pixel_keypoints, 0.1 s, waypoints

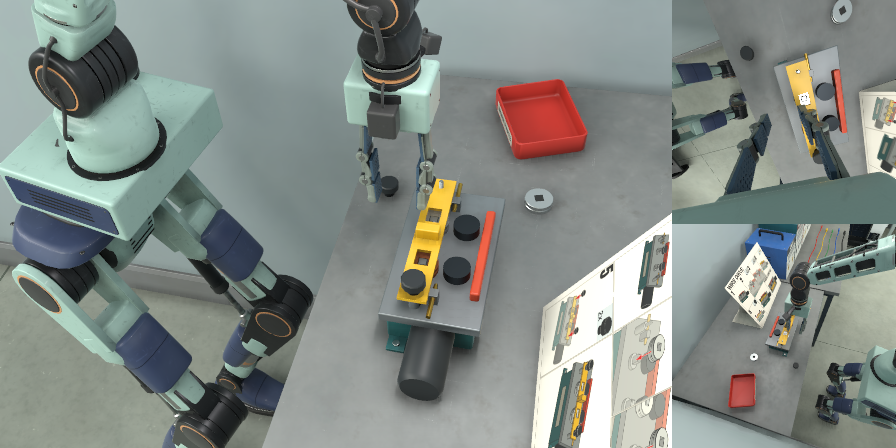R 78 -45 990, 10 66 74, 95 16 -27, 49. Camera 862, -10 -66 -74

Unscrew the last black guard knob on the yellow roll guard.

R562371449553455468579510440
